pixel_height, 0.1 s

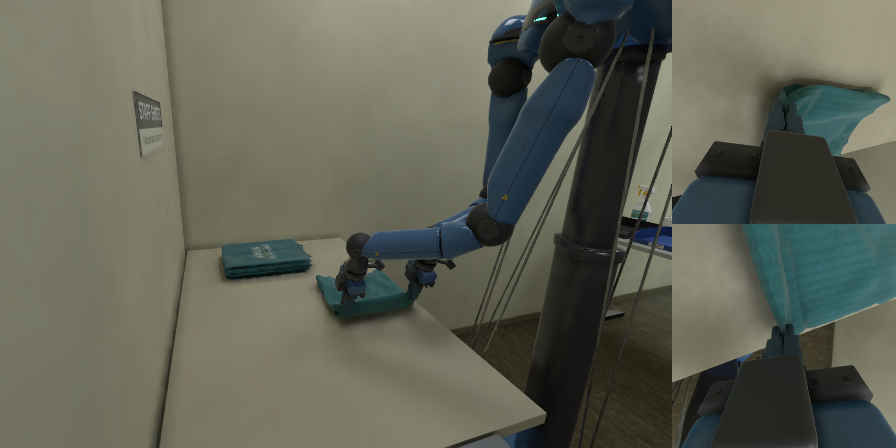R 261 512 1015, -11 94 32, -32 -34 89, 6. L 45 512 936, -12 94 32, -32 -34 89, 7. Base. Camera 571, 1 27 96, 100 -3 0

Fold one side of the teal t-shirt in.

R411287079500500500498 L345296080500500500497 B500500500
